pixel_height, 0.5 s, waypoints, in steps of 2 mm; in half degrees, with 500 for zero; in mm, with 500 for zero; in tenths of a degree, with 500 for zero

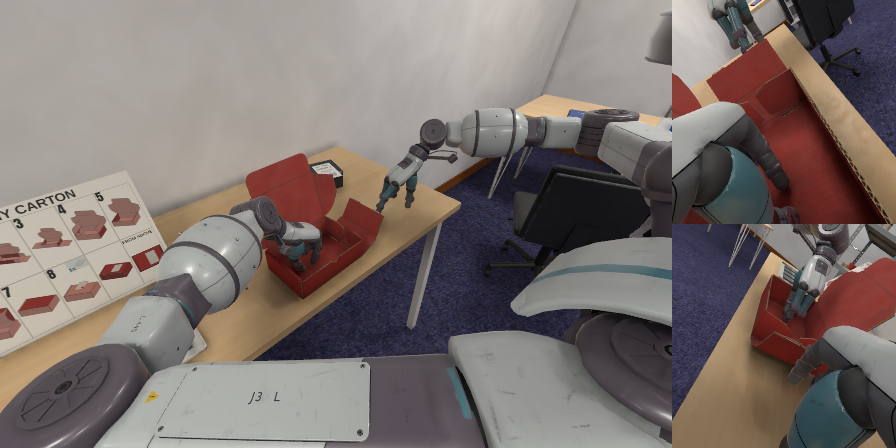R 188 594 846, -13 99 -7, -84 -15 -52, 70, tips 28 -2 155, 24 124 152, 9 53 92. L -87 637 624, 1 100 2, -68 2 -73, 8, tips 20 -39 152, 23 -82 155, 9 -55 93. Base. Camera 1480, 0 62 78, 100 1 0

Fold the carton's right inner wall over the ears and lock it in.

R389207441499499502494t493501499i498484501m500501502 L306269410498500500492t501499500i500506499m500501499 B500500500
